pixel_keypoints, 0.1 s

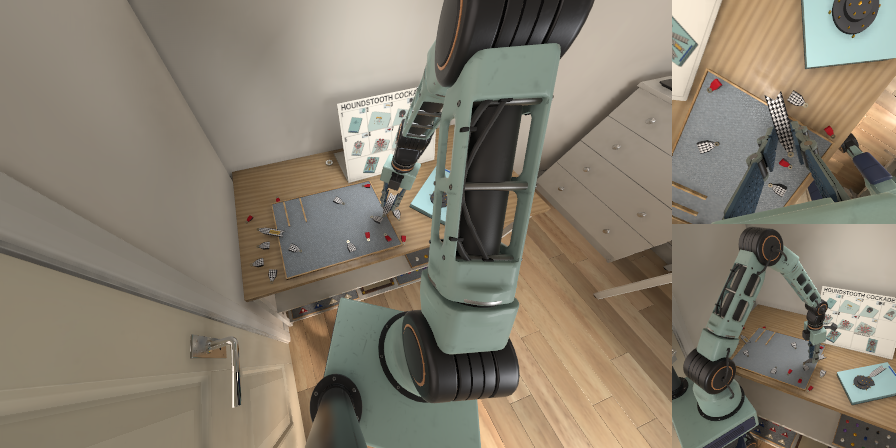R 187 -73 786, 0 51 86, 90 38 -23, 25. Base. Camera 730, 0 -52 -86

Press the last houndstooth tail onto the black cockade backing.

R579425519566458514571461520 B500500500
